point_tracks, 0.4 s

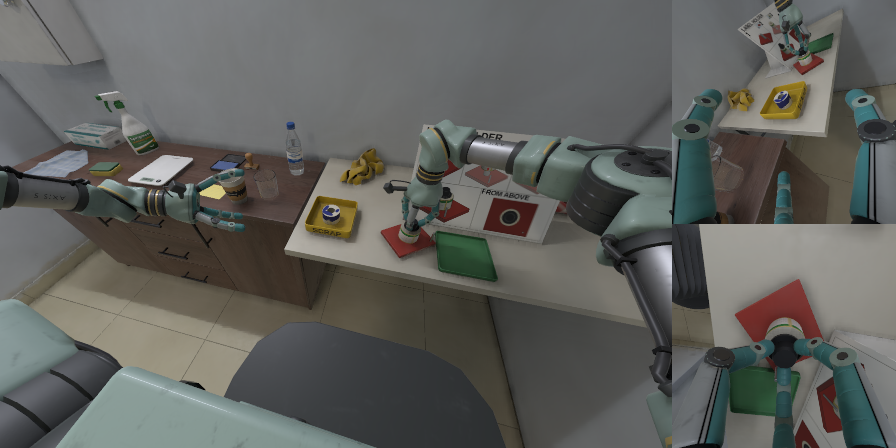R 223 -7 649, 0 70 72, 57 -59 57, 27, tips 0 -22 146, 19 11 147, -19 11 147. L -250 -47 576, 91 0 42, 31 68 -67, 142, tips 0 82 147, 71 -41 147, -71 -41 147. Base. Camera 543, 0 -69 -72
0: (423.9, 187.1, 0.563)
1: (409.0, 225.5, 0.635)
2: (415.0, 216.0, 0.663)
3: (0.000, -0.022, 0.146)
4: (0.019, 0.011, 0.147)
5: (-0.019, 0.011, 0.147)
10: (181.9, 202.8, 0.526)
11: (238.2, 226.4, 0.522)
12: (237.2, 186.6, 0.630)
13: (0.000, 0.082, 0.147)
14: (0.071, -0.041, 0.147)
15: (-0.071, -0.041, 0.147)
base: (0.000, 0.000, 0.000)

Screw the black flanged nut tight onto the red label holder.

0: (424.0, 187.0, 0.563)
1: (410.4, 223.4, 0.641)
2: (413.8, 217.8, 0.657)
3: (0.000, -0.003, 0.136)
4: (-0.007, -0.004, 0.130)
5: (0.007, -0.004, 0.130)
10: (181.9, 202.8, 0.526)
11: (238.2, 226.5, 0.522)
12: (237.2, 186.6, 0.630)
